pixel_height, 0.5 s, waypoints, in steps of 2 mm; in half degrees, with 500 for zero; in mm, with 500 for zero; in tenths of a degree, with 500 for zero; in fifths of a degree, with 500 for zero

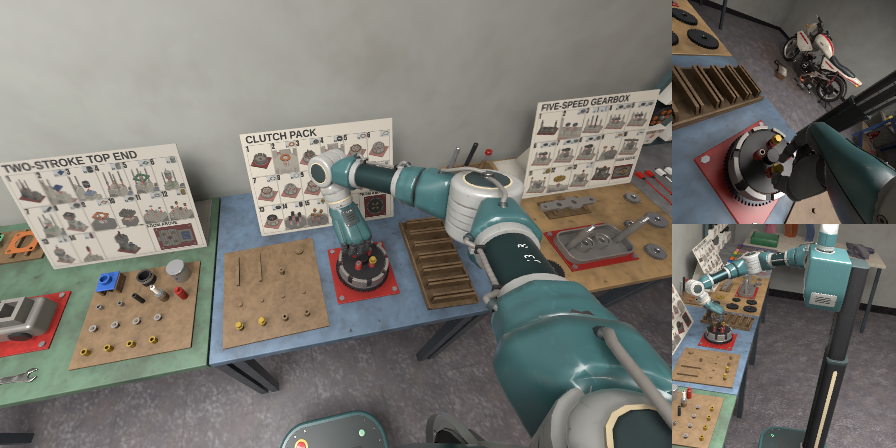R 51 623 393, 1 100 0, 51 0 -86, 8, tips 15 31 125, 16 63 126, 6 43 74, -10 41 66, -21 40 59. Base. Head -11 53. Camera 1528, 0 80 60, 100 0 0

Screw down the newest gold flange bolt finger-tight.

R355246452500539500493t500506499i500493499m500500499r500500499l500500500 B500500500
